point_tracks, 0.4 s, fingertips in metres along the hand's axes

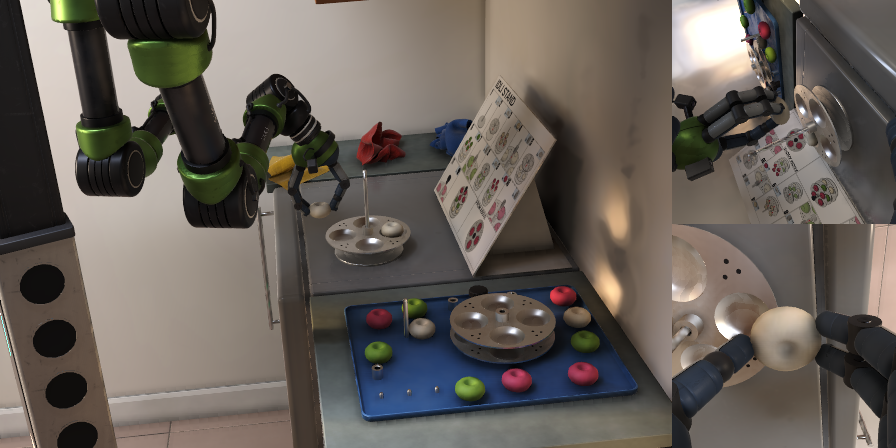R -32 -39 1825, 7 89 45, -100 9 -1, 37, tips 0 -27 146, 12 27 147, -12 27 147. L -193 -84 1902, 59 60 -54, 15 58 80, 126, tips 0 75 145, 12 -74 147, -12 -74 147. Base. Camera 1704, -7 -90 -42
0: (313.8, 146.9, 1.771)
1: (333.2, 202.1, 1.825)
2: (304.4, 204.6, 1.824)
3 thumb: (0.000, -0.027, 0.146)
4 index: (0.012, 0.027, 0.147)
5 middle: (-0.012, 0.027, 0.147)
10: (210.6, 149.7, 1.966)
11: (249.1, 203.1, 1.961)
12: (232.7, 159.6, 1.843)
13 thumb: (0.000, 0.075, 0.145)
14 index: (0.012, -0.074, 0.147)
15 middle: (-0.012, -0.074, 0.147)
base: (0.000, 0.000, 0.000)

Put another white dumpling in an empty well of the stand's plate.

0: (333.8, 135.0, 1.823)
1: (346.8, 188.5, 1.883)
2: (326.8, 192.0, 1.872)
3 thumb: (0.000, -0.023, 0.144)
4 index: (0.012, 0.024, 0.146)
5 middle: (-0.012, 0.024, 0.146)
10: (210.6, 149.7, 1.966)
11: (249.2, 203.1, 1.960)
12: (232.7, 159.7, 1.843)
